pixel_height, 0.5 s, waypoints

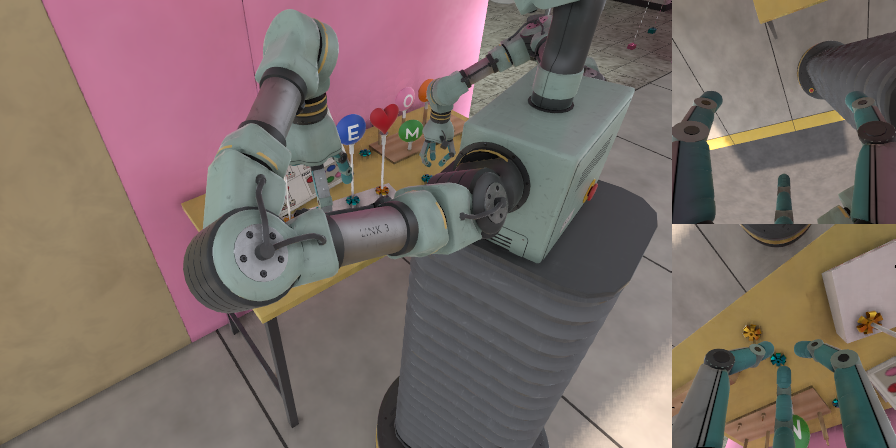R 283 822 1219, 0 100 1, -88 -1 48, 28, tips 0 -22 146, 19 11 146, -19 11 146. L -54 443 557, -1 100 0, 65 1 76, 142, tips 0 82 147, 71 -41 147, -71 -41 147. Base. Camera 988, -3 66 75, 100 4 0

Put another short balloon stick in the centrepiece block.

R472132182499497500499t500500500i500500500m500500500 L313200545 B500500500
